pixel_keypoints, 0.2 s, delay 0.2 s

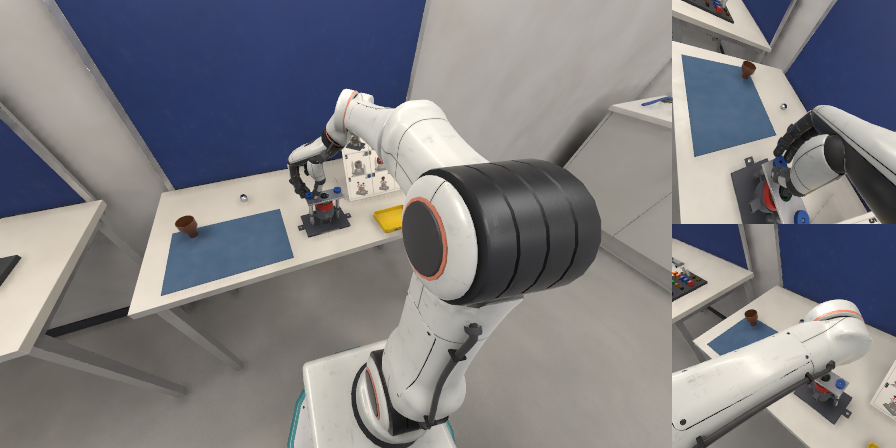R -86 -100 715, 0 69 72, -87 -35 34, 15, tips 22 47 176, 34 84 178, 9 83 177, -14 61 80, -31 60 72. Camera 592, 0 -70 -72

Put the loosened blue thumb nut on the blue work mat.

R469401501475452508469452493t504526492i498487495m499489495r500500500l501500500
